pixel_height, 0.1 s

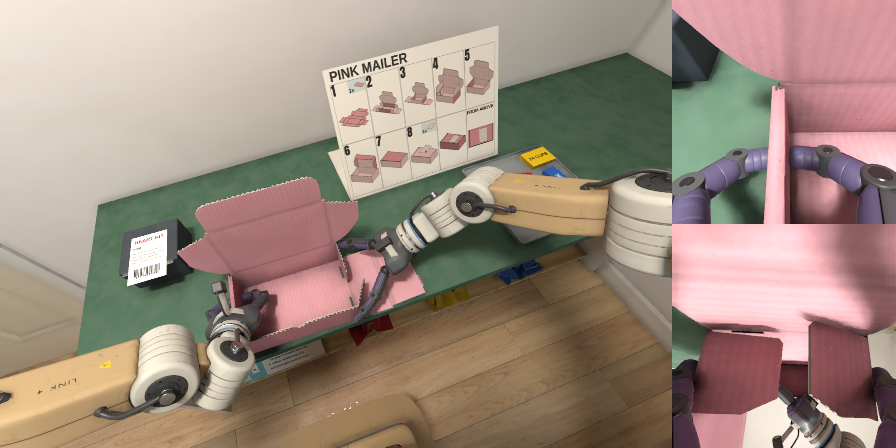R -26 571 253, -79 56 -26, 31 0 -95, 126, tips 0 -80 143, 0 81 143. L -241 589 230, -25 67 70, 95 1 32, 7, tips 0 11 130, 0 -12 131. Base. Camera 610, -6 83 56, 100 7 0

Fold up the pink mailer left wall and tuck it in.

R343279038500500500500t500503501i500497502 L240296017502501501496t500499499i500503498
